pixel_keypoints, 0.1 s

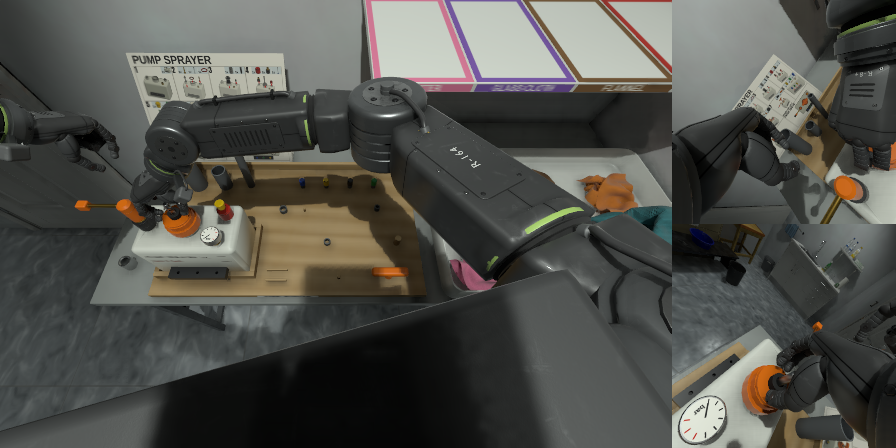R -323 -22 531, -2 49 87, -99 13 -10, 34, tips 13 16 104, 20 63 105, 5 63 106, -8 34 54, -18 33 48. L -409 -115 485, 0 48 88, -35 82 -45, 10, tips 13 -23 103, 13 -54 104, 5 -37 62, -8 -34 55, -18 -33 50. Base. Head -15 61. Camera 683, 0 -48 -88

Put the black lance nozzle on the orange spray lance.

R287403438347467452313472450t500500500i500500500m500500500r500500501l500500500 L209315500264414497278392502t499503501i499495501m500500501r500500501l500500501 B500500500
